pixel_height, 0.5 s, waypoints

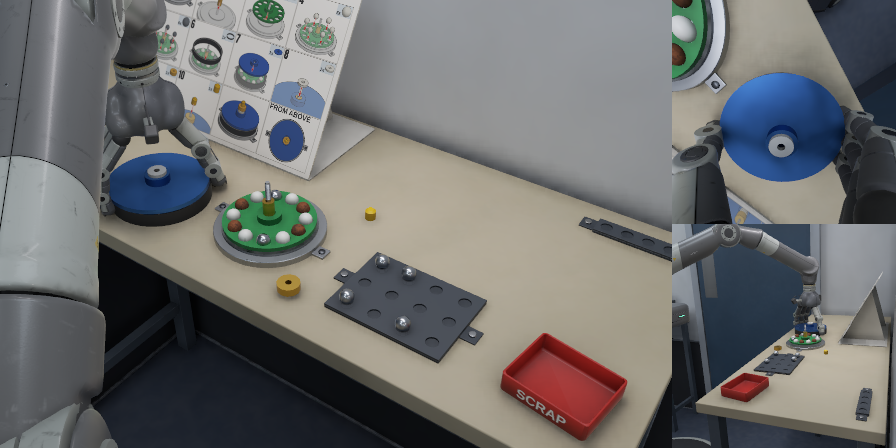R -272 676 970, 0 100 0, -96 0 -26, 149, tips 0 -92 176, 30 75 179, 0 81 179, -30 75 178. Camera 701, 0 61 79, 100 0 0

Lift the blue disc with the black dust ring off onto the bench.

R157182024500500500503t500495498i500505500m500504500r500505500
